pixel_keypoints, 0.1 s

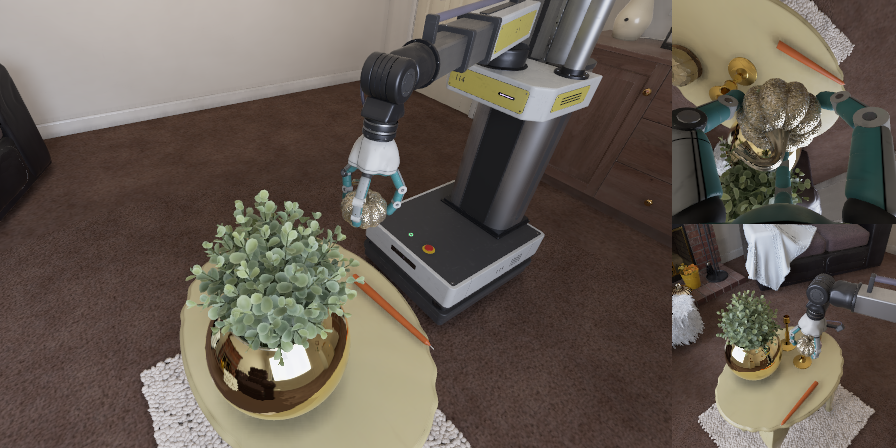R 59 -31 723, -11 83 55, 62 48 -61, 85, tips 0 -56 146, 43 23 146, -42 22 146. Camera 1198, 5 -77 -64

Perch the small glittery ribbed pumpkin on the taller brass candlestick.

R521374546500441537527471551t500510500i488492498m510493499
